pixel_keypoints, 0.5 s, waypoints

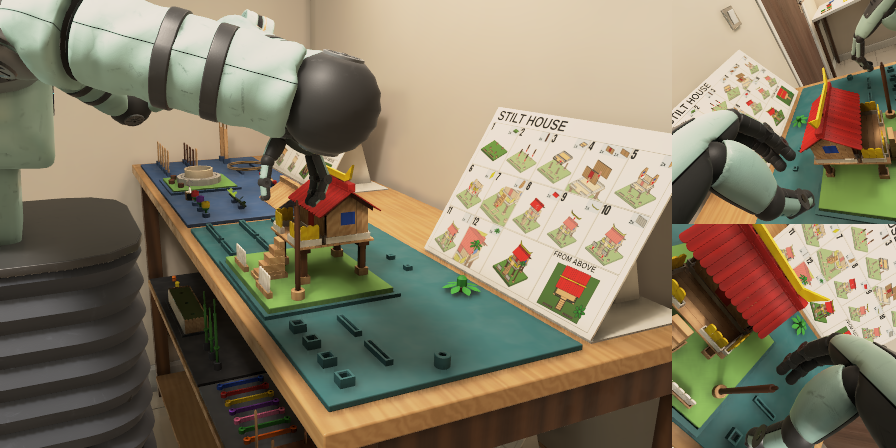R -65 -39 877, -14 99 7, 90 10 43, 54, tips 13 6 105, 20 73 105, 5 73 105. L -88 -181 1139, -6 100 -3, -88 -4 47, 30, tips 12 -18 105, 18 -61 105, 4 -60 106. Base. Camera 388, 0 -96 -28

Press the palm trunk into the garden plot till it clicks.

R450307470431445499485433496t500500500i500500500m500500500 L454250500438349501463348499t500499500i500500500m500500500 B500500500
